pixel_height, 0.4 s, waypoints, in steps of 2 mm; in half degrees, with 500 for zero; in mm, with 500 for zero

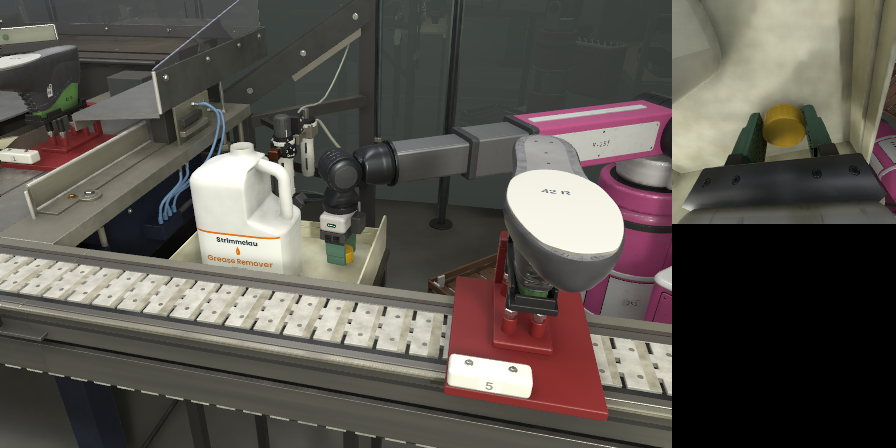R 0 582 970, 1 100 1, 38 -1 93, 46. Camera 1322, -1 47 88, 100 2 0

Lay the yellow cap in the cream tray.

R341255364500500500490
